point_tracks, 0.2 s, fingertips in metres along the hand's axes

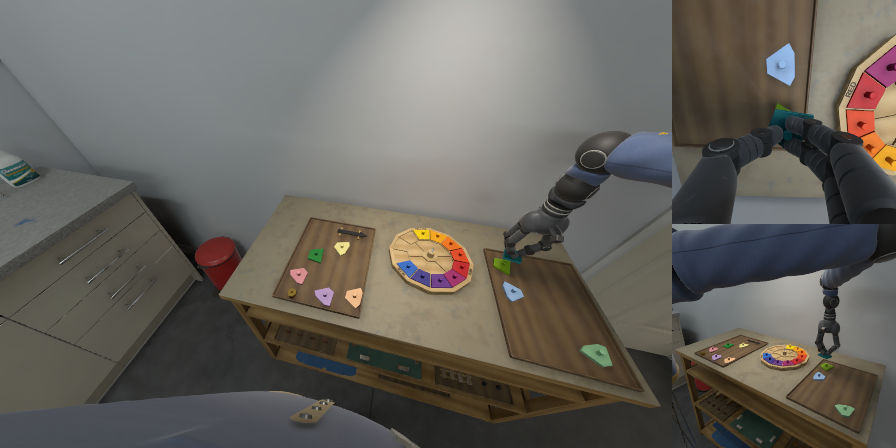R 612 90 752, 2 71 71, -96 -19 21, 1, tips 0 -13 176, 15 11 177, -15 11 178. Base. Camera 709, -1 -71 -70
0: (539.9, 224.7, 0.667)
1: (521.0, 250.6, 0.750)
2: (513.9, 249.2, 0.754)
3 thumb: (0.000, -0.013, 0.176)
4 index: (0.015, 0.011, 0.177)
5 middle: (-0.015, 0.011, 0.178)
base: (0.000, 0.000, 0.000)

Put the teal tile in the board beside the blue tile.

0: (522.6, 223.6, 0.672)
1: (505.1, 249.2, 0.755)
2: (498.5, 248.2, 0.758)
3 thumb: (0.000, -0.011, 0.176)
4 index: (0.015, 0.010, 0.177)
5 middle: (-0.015, 0.010, 0.177)
